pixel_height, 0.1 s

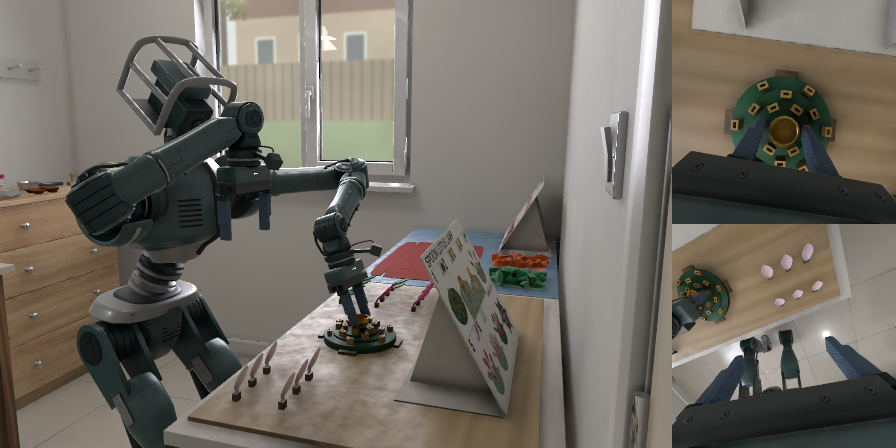R -173 201 1111, 0 100 0, -48 0 -88, 110. L 52 431 1269, 31 94 -15, -46 0 -89, 50. Base. Camera 496, 0 17 99, 100 0 0

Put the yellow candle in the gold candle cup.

L359314068500500500500 B500500500
